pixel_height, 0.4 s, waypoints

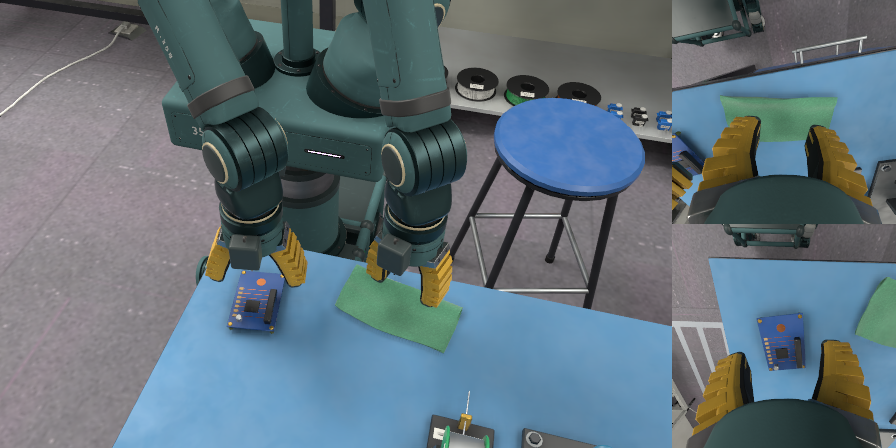R -92 591 471, -2 100 -1, 100 2 -7, 68. L 94 594 461, 1 100 -4, 83 -3 -55, 49. Camera 648, 1 73 68, 100 -1 0

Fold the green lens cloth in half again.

R252279053501506497499 L401284046504491501499
